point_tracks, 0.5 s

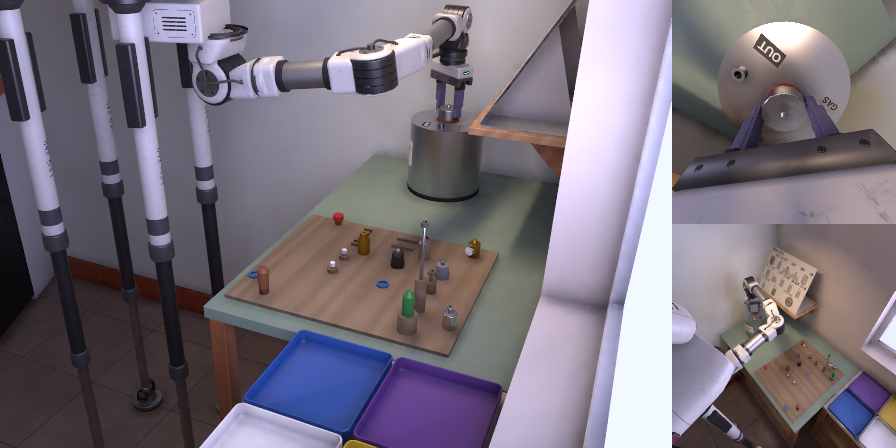R 288 -293 1721, 0 89 46, -49 -40 78, 58. Base. Camera 741, 0 -89 -46
0: (451.3, 61.5, 1.666)
1: (457.1, 112.5, 1.691)
2: (438.3, 104.4, 1.751)
base: (0.000, 0.000, 0.000)

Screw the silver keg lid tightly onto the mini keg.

0: (451.2, 61.9, 1.667)
1: (451.3, 113.1, 1.690)
2: (443.8, 104.5, 1.754)
